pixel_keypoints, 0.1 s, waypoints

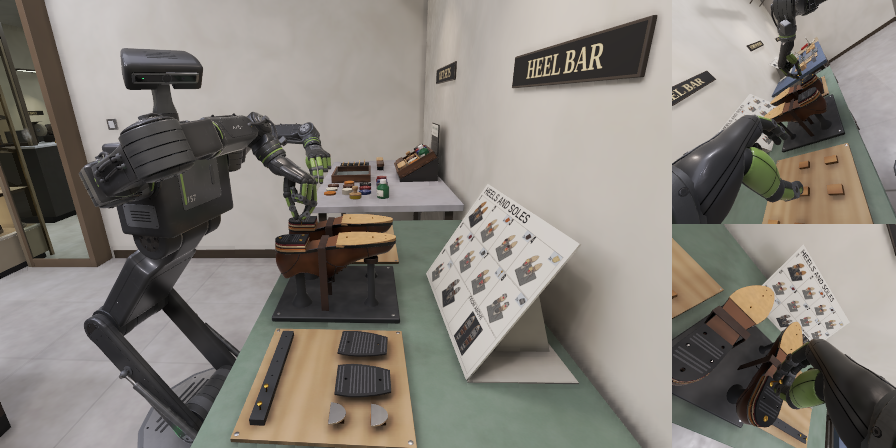R -87 -22 857, -1 99 11, 100 2 -9, 0, tips 15 38 124, 24 53 125, 6 53 125, -10 40 64, -22 39 57. L -67 -145 1225, 13 99 -1, -22 4 97, 67, tips 15 -6 124, 24 -88 126, 7 -87 126, -10 -41 66, -22 -39 59. Base. Camera 1285, -4 -95 -32

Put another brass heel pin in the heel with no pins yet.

R469402579467472580474472580t500502499i500499500m500499500r500500501l500500501 L475384499478437496482432504t500499500i500500500m500500500r500500500l500500499 B500500500
